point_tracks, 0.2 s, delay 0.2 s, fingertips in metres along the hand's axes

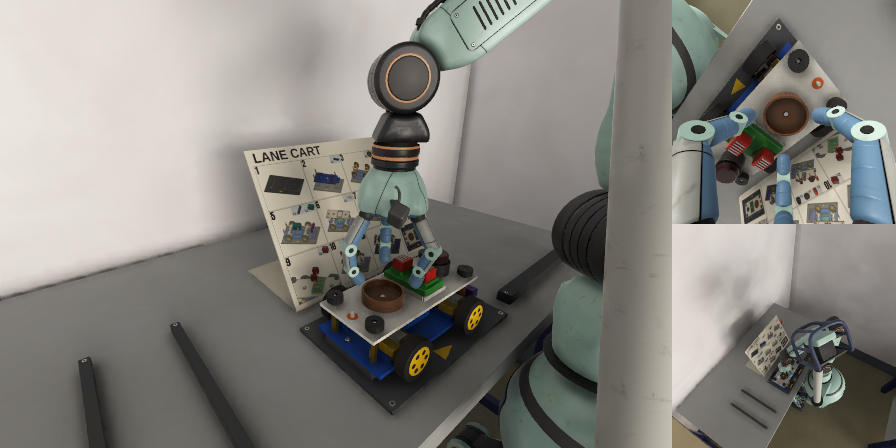R 73 65 478, -1 93 37, -82 -22 53, 72, tips 0 -44 146, 38 22 146, -38 21 146. Base. Camera 360, 0 -93 -37
0: (391.5, 187.7, 0.433)
1: (415.2, 277.7, 0.453)
2: (358.2, 259.1, 0.502)
3 thumb: (0.000, -0.044, 0.146)
4 index: (0.038, 0.022, 0.146)
5 middle: (-0.038, 0.021, 0.146)
base: (0.000, 0.000, 0.000)

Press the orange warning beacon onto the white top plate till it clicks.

0: (406.8, 152.3, 0.501)
1: (427.6, 231.7, 0.522)
2: (375.7, 219.7, 0.570)
